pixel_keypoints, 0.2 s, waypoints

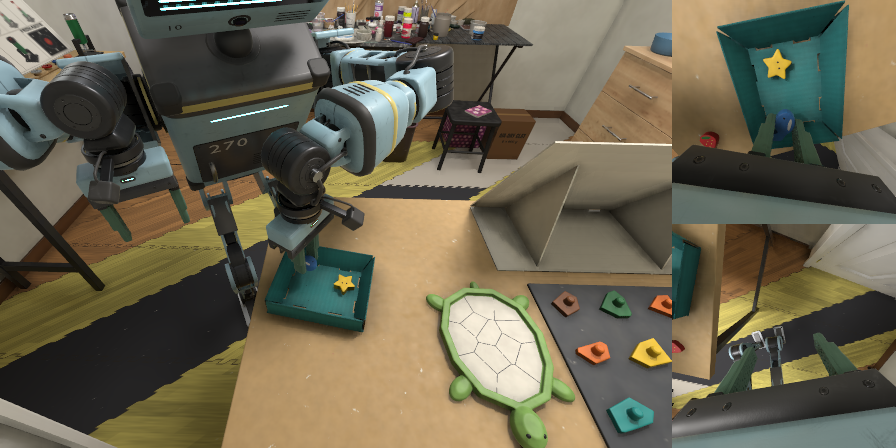R -301 -1 519, -2 71 71, -87 33 -36, 80. L -53 64 557, 0 71 71, -56 59 -59, 24. Base. Camera 1300, 2 -71 -70

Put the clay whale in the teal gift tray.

R287407500 L465493531464572530476551523
